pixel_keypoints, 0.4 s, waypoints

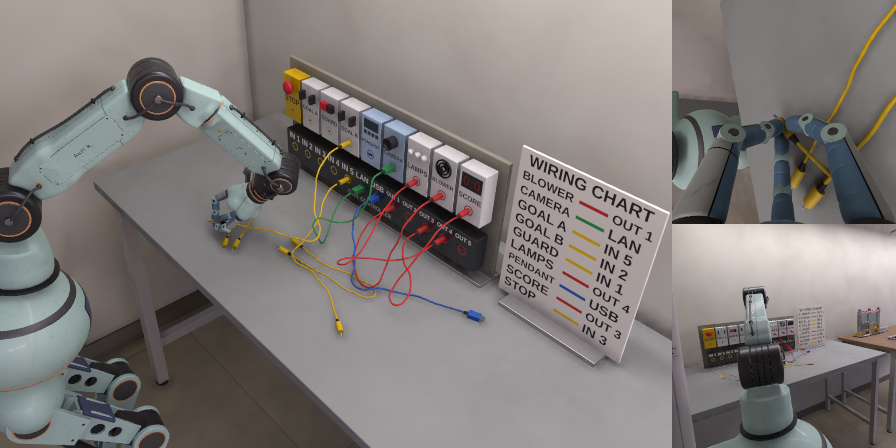R -291 -11 1734, -68 41 61, 64 73 23, 7, tips 0 -9 144, 12 4 146, -12 4 145. Base. Camera 1044, -1 -81 -59

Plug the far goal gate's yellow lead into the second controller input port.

R409436492385468501390477498t500502499i489498495m509499496 B500500500
